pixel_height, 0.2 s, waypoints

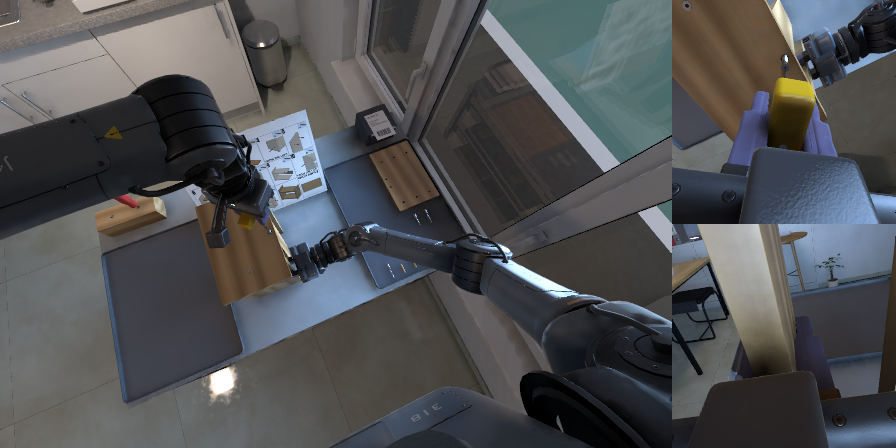R -174 772 120, -92 0 -39, -39 0 92, 20. L -156 520 201, 0 100 0, 96 0 -29, 26. Base. Camera 964, 0 94 33, 100 0 0

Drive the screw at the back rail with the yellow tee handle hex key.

R270275191500500500480 L255213443500498500474 B500500500
